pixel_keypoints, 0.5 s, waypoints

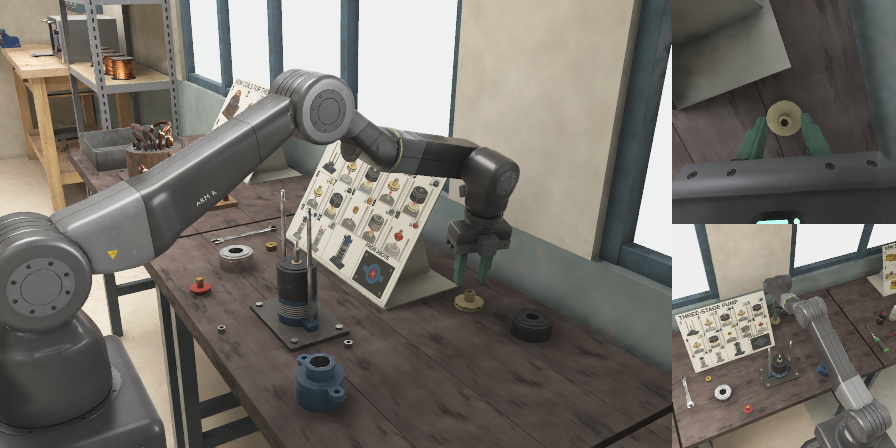R 261 102 1222, -6 85 53, 96 -10 26, 40. Base. Camera 606, 0 -93 -37

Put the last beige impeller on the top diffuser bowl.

R642523509619601510644597508 B500500500
